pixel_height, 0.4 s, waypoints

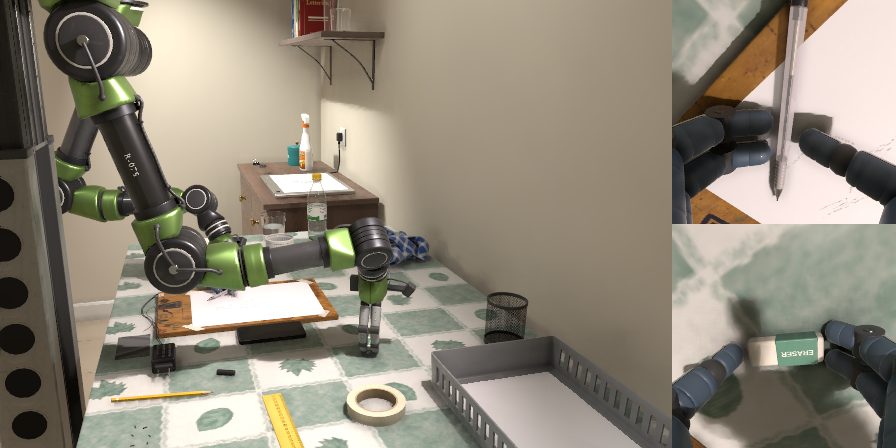R 76 534 1082, 0 100 0, -18 0 -98, 58, tips 0 -38 146, 12 37 147, -12 37 147. L -271 539 1330, 0 100 0, 84 0 -54, 17, tips 0 18 129, 12 -15 130, -12 -15 130. Camera 552, 0 26 97, 100 0 0

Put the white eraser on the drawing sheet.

R371336018500499500479t500504500i500492500m500497500 L224293012501500499494t500502500i500508500m500508500
